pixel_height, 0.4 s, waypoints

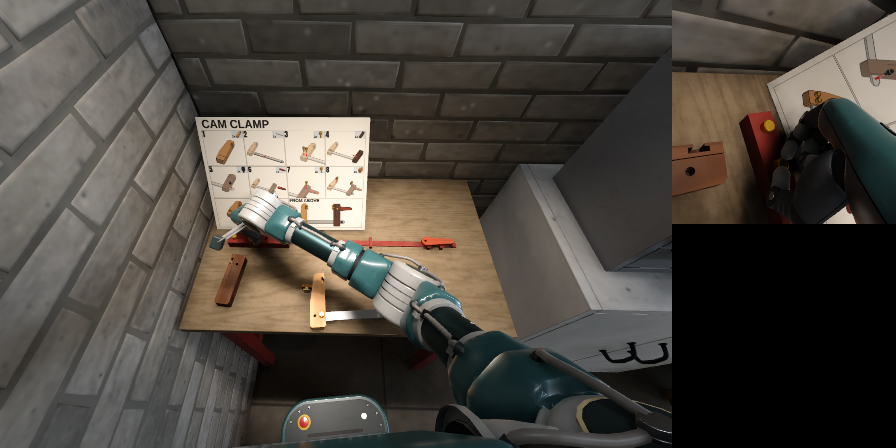R -231 649 407, 0 100 -1, -69 1 73, 2, tips 18 33 106, 19 56 107, 7 43 73, -10 40 65, -21 39 58. Base. Head -5 55. Camera 675, 0 82 57, 100 0 0

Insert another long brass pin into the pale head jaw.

R250235030500500500498t500504498i501495498m500500496r500500496l501501496
